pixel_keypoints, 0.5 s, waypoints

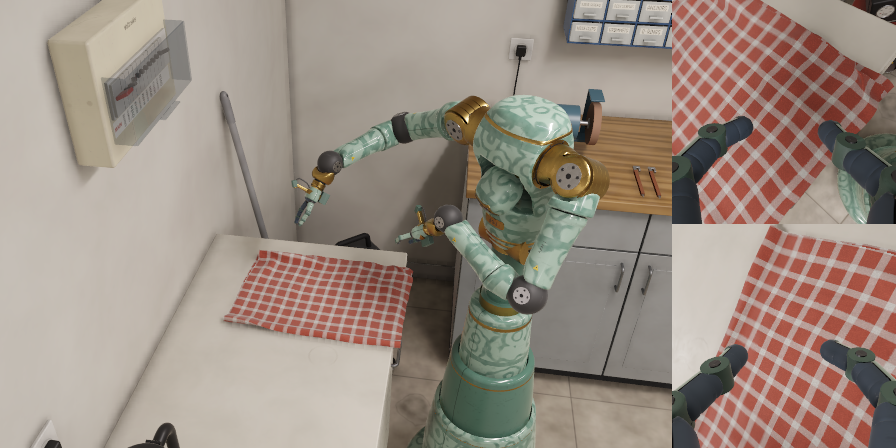R -97 -7 1868, -47 88 -1, -28 -14 95, 34, tips 0 -22 96, 0 22 97. L 174 44 1802, -51 33 80, 84 1 54, 30, tips 0 21 97, 0 -19 97. Camera 2169, -1 -81 -58

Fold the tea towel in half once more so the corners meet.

R551476533532525511530536514t500500500i500500500 L610574479579602471564587470t500501500i500498500
